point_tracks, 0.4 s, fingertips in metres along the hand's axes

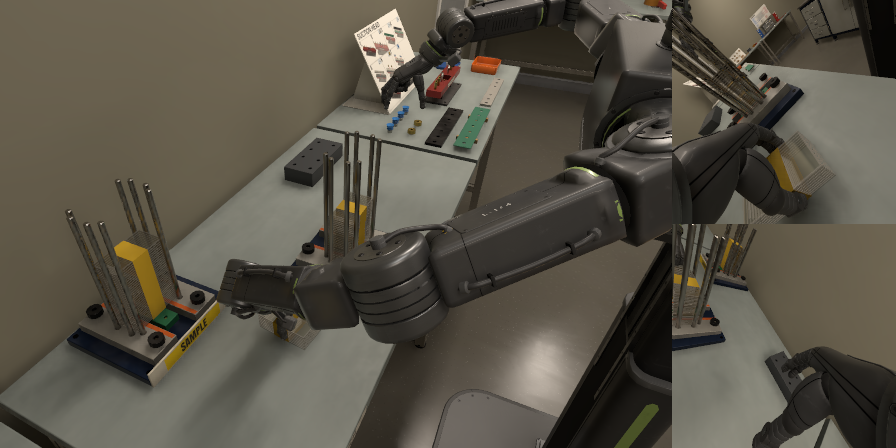R 169 -296 1118, -1 79 61, -100 -2 1, 77, tips 13 -6 105, 20 84 105, 6 83 105, -9 34 55, -18 33 50. L -79 187 852, -1 79 61, -52 52 -68, 50, tips 13 -9 104, 20 -71 105, 6 -71 105, -8 -33 50, -17 -33 45. Base. Camera 691, 1 -79 -61
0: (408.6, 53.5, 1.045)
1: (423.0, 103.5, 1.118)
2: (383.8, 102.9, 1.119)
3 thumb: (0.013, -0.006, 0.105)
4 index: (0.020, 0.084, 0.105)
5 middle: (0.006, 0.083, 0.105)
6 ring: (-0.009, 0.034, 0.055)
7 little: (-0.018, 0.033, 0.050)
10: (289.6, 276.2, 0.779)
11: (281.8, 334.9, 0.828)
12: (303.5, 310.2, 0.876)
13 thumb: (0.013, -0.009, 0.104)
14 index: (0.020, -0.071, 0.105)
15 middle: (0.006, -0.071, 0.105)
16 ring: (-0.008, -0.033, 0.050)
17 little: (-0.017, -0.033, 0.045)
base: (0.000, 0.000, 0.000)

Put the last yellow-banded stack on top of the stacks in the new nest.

0: (408.6, 53.5, 1.045)
1: (423.0, 103.5, 1.117)
2: (383.8, 102.9, 1.118)
4 index: (0.020, 0.083, 0.105)
5 middle: (0.005, 0.083, 0.105)
10: (288.9, 267.4, 0.767)
11: (283.4, 324.8, 0.821)
12: (300.9, 305.3, 0.859)
13 thumb: (0.014, -0.029, 0.101)
14 index: (0.020, -0.060, 0.105)
15 middle: (0.005, -0.060, 0.103)
16 ring: (-0.008, -0.034, 0.048)
17 little: (-0.018, -0.034, 0.043)
